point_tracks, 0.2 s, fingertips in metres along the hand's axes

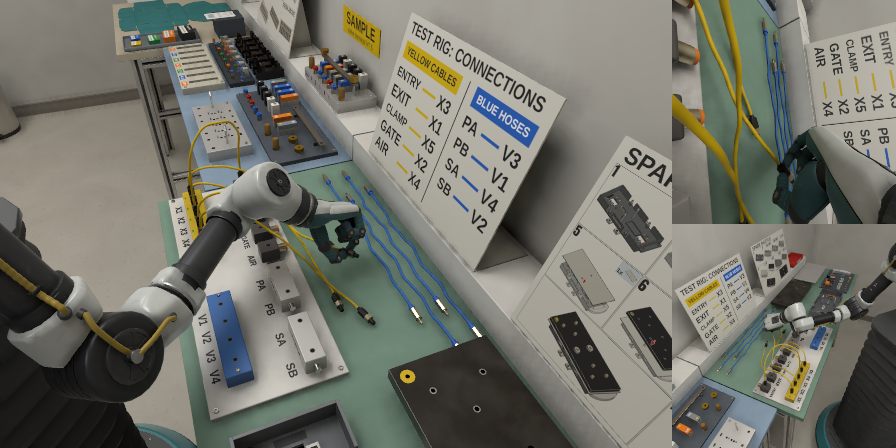R 26 58 845, 45 84 31, 56 -53 64, 2, tips 17 34 107, 18 57 108, 6 46 62, -10 43 56, -22 42 51. Base. Camera 1480, 0 -77 -64
0: (319.2, 198.5, 0.808)
1: (346.2, 258.7, 0.838)
2: (352.8, 251.6, 0.852)
3 thumb: (0.017, 0.034, 0.107)
4 index: (0.018, 0.057, 0.108)
5 middle: (0.006, 0.046, 0.062)
6 ring: (-0.010, 0.043, 0.056)
7 little: (-0.022, 0.042, 0.051)
base: (0.000, 0.000, 0.000)

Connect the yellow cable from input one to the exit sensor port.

0: (319.3, 204.0, 0.816)
1: (346.4, 263.1, 0.847)
2: (352.3, 256.7, 0.860)
3 thumb: (0.018, 0.045, 0.101)
4 index: (0.020, 0.046, 0.102)
7 little: (-0.021, 0.042, 0.051)
